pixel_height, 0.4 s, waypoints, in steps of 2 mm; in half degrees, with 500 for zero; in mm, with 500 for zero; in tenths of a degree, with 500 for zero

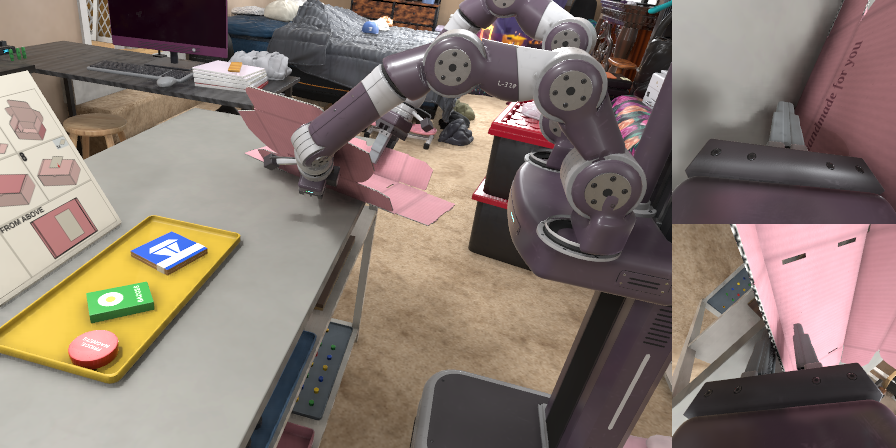R 148 443 1198, -38 89 -24, -54 -42 -73, 28. L 4 445 989, 7 69 72, 19 -72 67, 0. Base. Camera 1283, 5 47 88, 100 -10 0

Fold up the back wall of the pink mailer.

R376157420500500500473 L317187419 B500500500
